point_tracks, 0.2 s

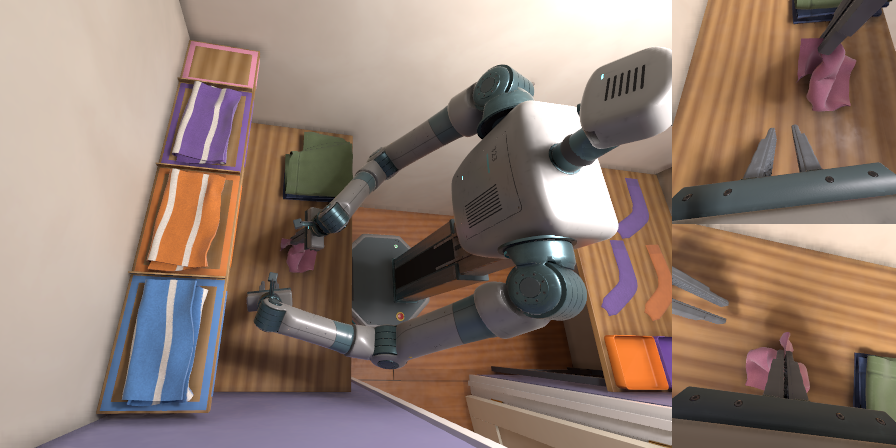R -144 58 1121, -54 29 79, -2 -94 33, 3. L -227 208 1091, -21 -12 97, 98 -6 21, 29. Base. Camera 1202, 17 -34 -92
0: (310.0, 230.2, 1.026)
1: (293.7, 242.7, 1.117)
2: (293.9, 236.4, 1.125)
10: (268.7, 296.0, 0.974)
11: (275.6, 283.3, 1.096)
12: (260.8, 284.7, 1.085)
base: (0.000, 0.000, 0.000)

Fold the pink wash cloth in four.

0: (307.4, 231.8, 1.039)
1: (293.2, 244.6, 1.133)
2: (293.4, 237.6, 1.141)
10: (268.8, 296.0, 0.974)
11: (275.7, 283.2, 1.096)
12: (260.9, 284.6, 1.085)
base: (0.000, 0.000, -0.001)
